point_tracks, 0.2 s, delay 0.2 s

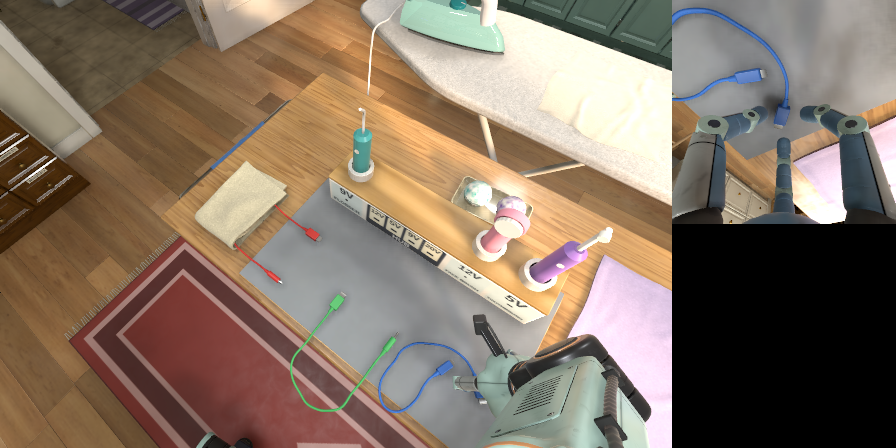R 247 270 545, 3 46 89, 99 10 -9, 43, tips 0 -29 147, 26 15 147, -25 14 147. Base. Camera 661, -3 -45 -89
0: (519.4, 386.4, 0.438)
1: (466.1, 385.0, 0.548)
2: (505.5, 390.4, 0.542)
3: (0.000, -0.029, 0.147)
4: (0.026, 0.015, 0.147)
5: (-0.025, 0.014, 0.147)
base: (0.000, 0.000, 0.000)

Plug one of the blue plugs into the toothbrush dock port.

0: (518.6, 386.5, 0.443)
1: (466.0, 386.8, 0.551)
2: (504.7, 387.5, 0.549)
3: (0.000, -0.030, 0.147)
4: (0.026, 0.015, 0.146)
